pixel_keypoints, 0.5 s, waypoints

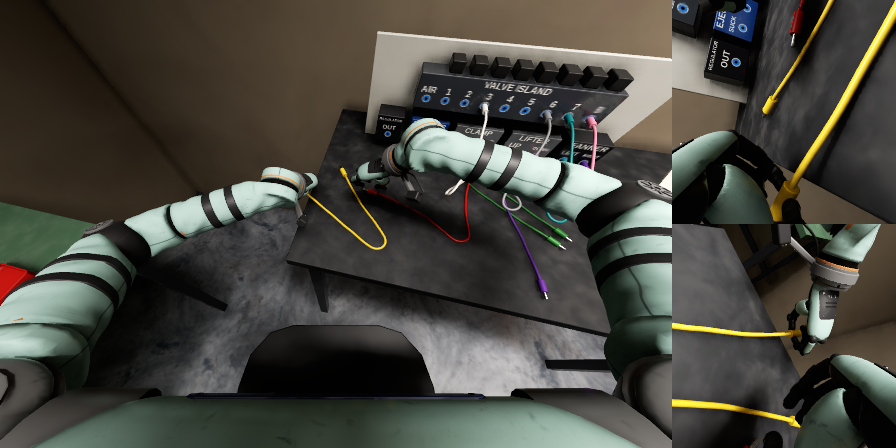R 87 -97 581, 14 26 96, -97 -16 18, 14, tips 14 21 91, 14 58 91, 5 37 62. L -92 -91 648, -30 20 93, -66 67 -35, 3, tips 15 -28 90, 15 -49 91, 5 -38 53. Base. Head 0 52. Camera 519, 0 -52 -85

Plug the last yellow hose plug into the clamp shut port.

R525368600519400596506405571t500500500i500500500m500500500 L475427500465454502469449498t500493497i501507496m500501501 B500500500
